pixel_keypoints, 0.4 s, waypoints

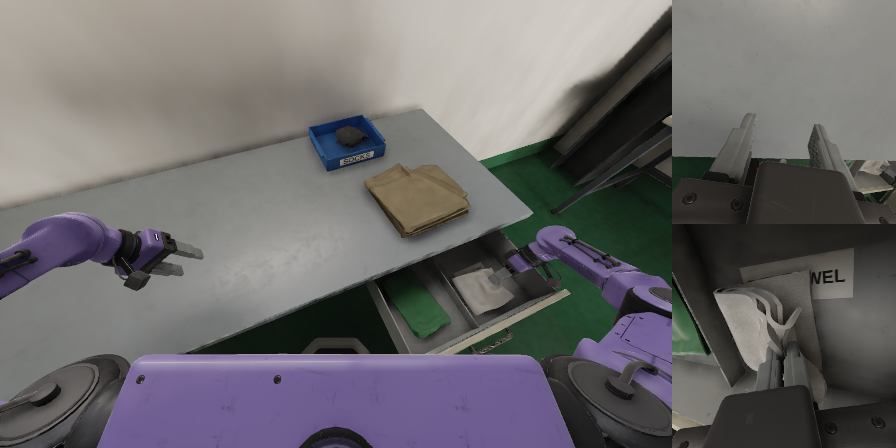R 548 190 773, -37 66 65, 84 -5 53, 7. L -363 92 546, 32 33 89, 78 -63 -4, 55. Base. Head 0 57. Camera 1454, 0 -54 -84

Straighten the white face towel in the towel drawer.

R689551511656581515658579508 L296539499363541500340569501 B500500500
